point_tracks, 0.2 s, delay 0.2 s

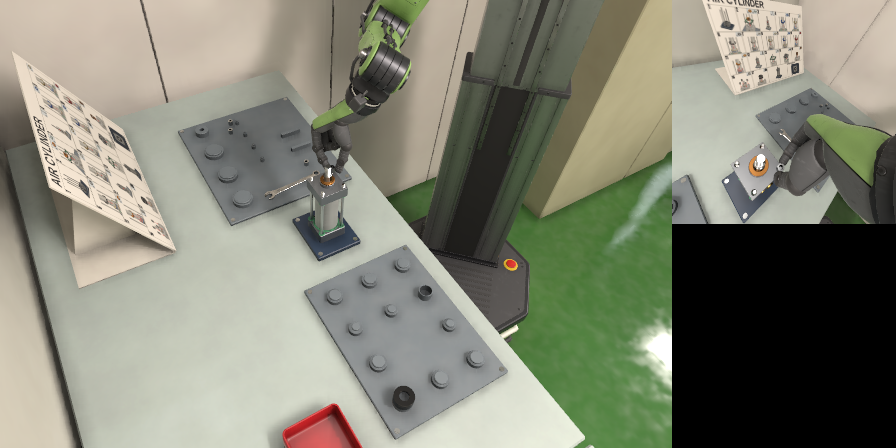R -6 -113 1032, 4 86 52, -82 -27 50, 3, tips 15 34 123, 16 61 124, 7 44 64, -10 42 57. Base. Camera 881, 3 -64 -77
0: (329.2, 103.7, 0.969)
1: (336.8, 165.4, 1.026)
2: (327.1, 162.9, 1.037)
3: (0.015, 0.034, 0.123)
4: (0.016, 0.061, 0.124)
5: (0.007, 0.044, 0.064)
6: (-0.010, 0.042, 0.057)
base: (0.000, 0.000, 0.000)

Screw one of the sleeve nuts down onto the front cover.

0: (327.5, 104.5, 0.966)
1: (338.1, 165.5, 1.025)
2: (325.4, 163.1, 1.037)
3: (0.015, 0.031, 0.124)
4: (0.015, 0.062, 0.125)
5: (0.006, 0.044, 0.073)
6: (-0.010, 0.040, 0.065)
